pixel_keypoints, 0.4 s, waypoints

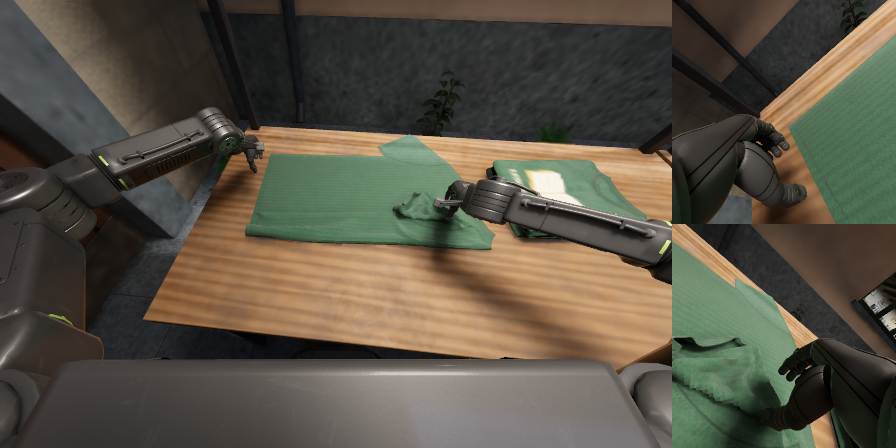R 303 -49 603, 4 44 90, 29 -87 41, 44, tips 13 11 105, 18 67 106, 3 68 105, -10 68 102, -24 69 92. L -237 -184 670, 0 52 85, 0 85 -52, 44, tips 12 -11 105, 18 -68 105, 3 -68 105, -10 -68 102, -24 -70 92. Base. Head 0 56. Camera 1362, 0 -56 -83

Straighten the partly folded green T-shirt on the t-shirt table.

R633429503610483505612458499t500500500i500500500m500499500r500499500l500500500 L406353505418418504422396504t500500500i500500500r500500500l500500500 B442515476
